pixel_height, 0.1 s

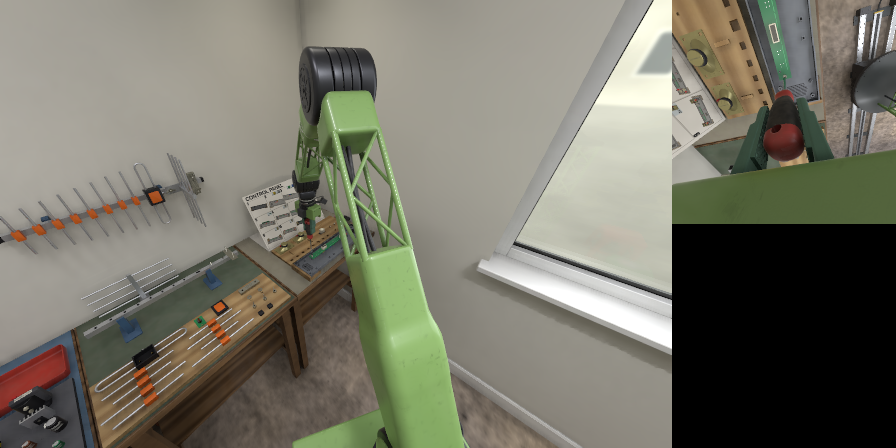R -117 588 807, 0 100 -1, 77 -1 -64, 32. Base. Camera 760, 0 56 83, 100 0 0

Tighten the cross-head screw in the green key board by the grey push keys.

R309230171500500500468
